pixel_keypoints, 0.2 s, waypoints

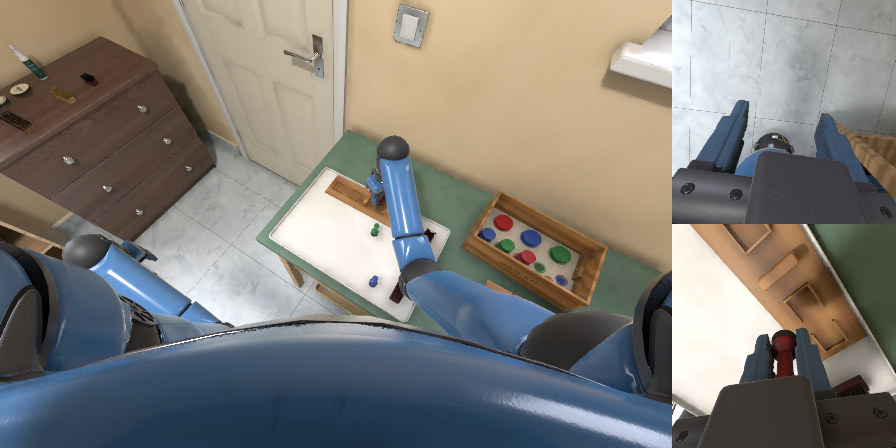R 140 -80 841, -1 45 89, 87 -44 23, 24. L -550 122 725, -25 29 93, 57 -73 38, 66. Base. Camera 817, 0 -46 -89

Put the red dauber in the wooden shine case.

R570431488559467492564463485 L282553500 B500500500
